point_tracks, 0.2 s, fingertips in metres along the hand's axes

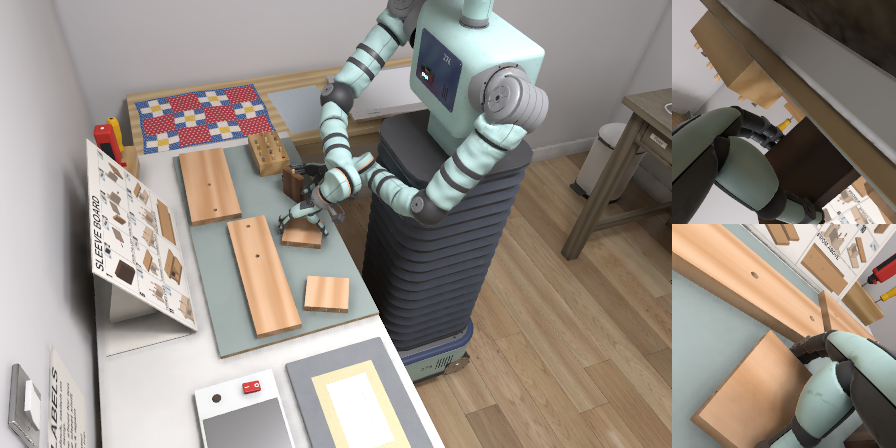R -90 22 1371, -5 71 71, -99 -10 3, 81, tips 12 -23 95, 18 93 102, 4 90 105. L -116 -110 1453, -72 52 -46, 69 53 -50, 64, tips 12 2 104, 17 -74 105, 3 -75 105. Base. Camera 1867, 5 -71 -70
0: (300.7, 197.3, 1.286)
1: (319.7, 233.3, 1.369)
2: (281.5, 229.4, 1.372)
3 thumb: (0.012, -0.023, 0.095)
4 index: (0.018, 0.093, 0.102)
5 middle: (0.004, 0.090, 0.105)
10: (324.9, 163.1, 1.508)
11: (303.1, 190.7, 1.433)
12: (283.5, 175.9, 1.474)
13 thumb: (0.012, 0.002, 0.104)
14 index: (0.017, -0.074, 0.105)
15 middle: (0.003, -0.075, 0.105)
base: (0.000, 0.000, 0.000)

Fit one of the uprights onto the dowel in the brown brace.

0: (300.7, 197.6, 1.286)
1: (319.8, 233.5, 1.369)
2: (281.6, 229.7, 1.373)
3 thumb: (0.013, -0.016, 0.100)
4 index: (0.018, 0.088, 0.104)
5 middle: (0.004, 0.087, 0.105)
10: (324.9, 163.2, 1.509)
11: (301.4, 189.4, 1.436)
12: (285.1, 177.3, 1.471)
13 thumb: (0.014, -0.037, 0.099)
14 index: (0.017, -0.048, 0.102)
15 middle: (0.004, -0.061, 0.102)
